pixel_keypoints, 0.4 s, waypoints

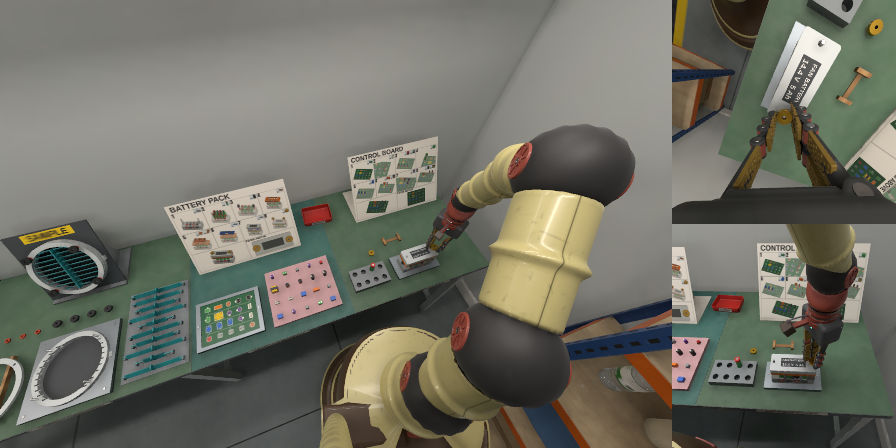R 378 82 933, 0 56 83, -73 -57 38, 23. Base. Camera 941, 0 -56 -83

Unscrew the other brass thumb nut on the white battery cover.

R609505501601529510594530491 B500500500
